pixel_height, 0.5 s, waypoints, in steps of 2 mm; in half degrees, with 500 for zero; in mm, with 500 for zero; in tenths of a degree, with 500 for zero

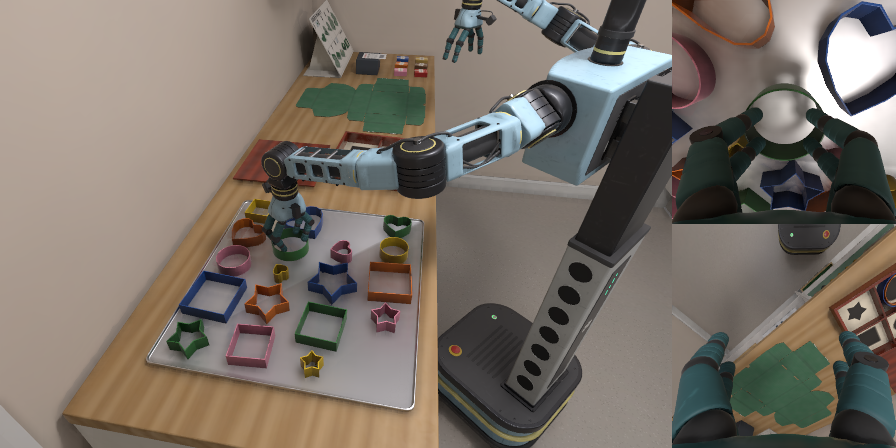R 413 428 1421, 0 100 0, -78 0 -63, 112, tips 19 -66 131, 19 66 131, -19 66 131, -19 -66 131. L -118 680 790, 0 100 0, 77 0 63, 44, tips 18 30 131, 19 -30 131, -19 -29 131, -19 30 131. Base. Camera 1589, 0 63 78, 100 0 0

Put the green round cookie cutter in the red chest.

R462052580500500500500 L296220472500500500535t501517500i500481499m500476499r500516500 B500500500
